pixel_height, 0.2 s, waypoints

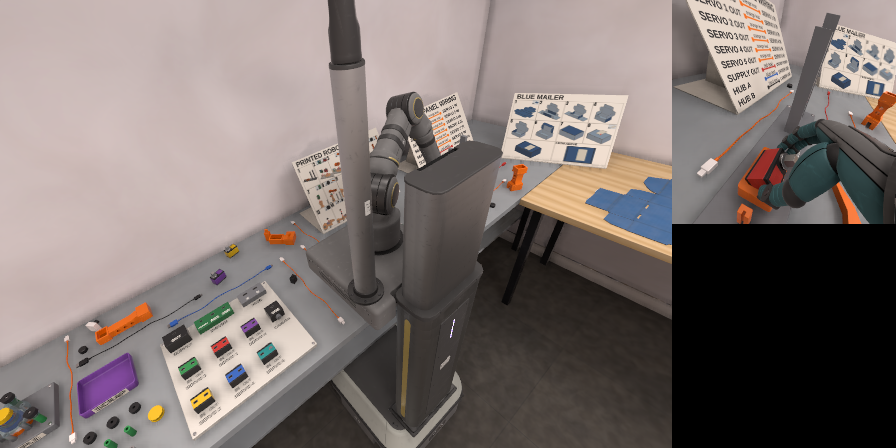R 323 741 1090, -31 86 41, 79 0 61, 43, tips 13 12 105, 20 68 105, 6 68 106. Base. Camera 785, -7 62 78, 99 11 0

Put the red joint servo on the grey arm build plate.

R432191044500501500482t501522495i499489499m499488497 B500499500
